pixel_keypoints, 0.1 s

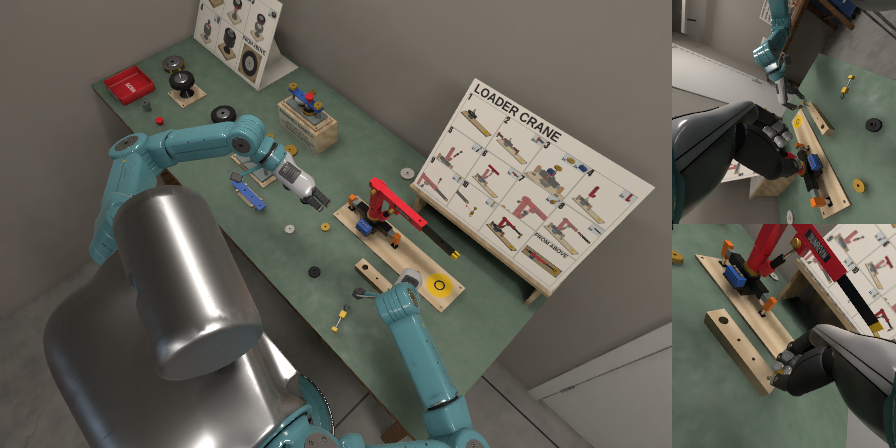R 162 177 1034, -1 52 85, 53 -72 44, 5, tips 16 37 124, 24 56 126, 6 57 126. L -52 -58 1006, 37 34 87, -72 -49 49, 30, tips 15 -24 124, 23 -69 126, 6 -69 126. Base. Camera 1043, 0 -52 -85

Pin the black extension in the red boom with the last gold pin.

R574562478564597482568590479t500503499i500498499m500495498 L455431500471457498484469502t500500500i500500500m500500500 B500500500
